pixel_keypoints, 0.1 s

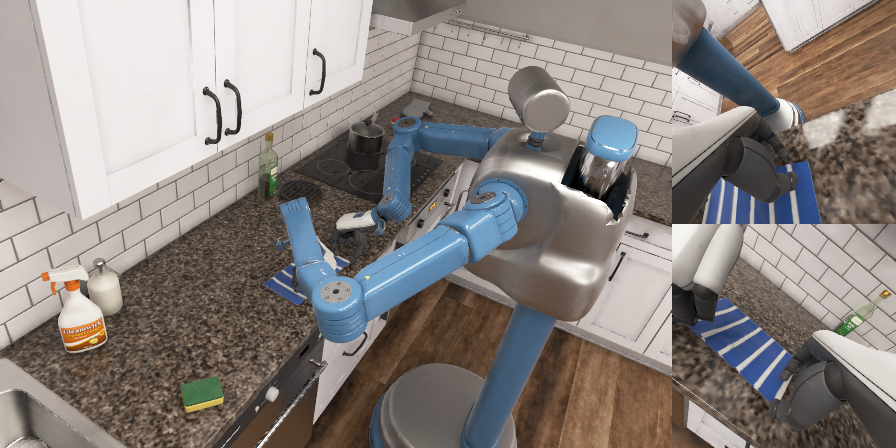R 30 107 1780, -18 82 55, -90 -36 25, 21, tips 21 36 176, 22 96 178, 9 62 105, -14 57 94, -30 55 85. L -97 213 1601, -36 73 58, -90 -44 0, 14, tips 21 -42 176, 21 -92 178, 9 -62 105, -14 -57 93, -31 -56 84. Camera 2037, 11 -82 -56

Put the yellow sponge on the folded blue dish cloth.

R515502499513545500504541498t500500500i500499500m500500500r500500500l500500500 L482559498463593498475602498t500500500i500500500m500500499r500500500l500500500
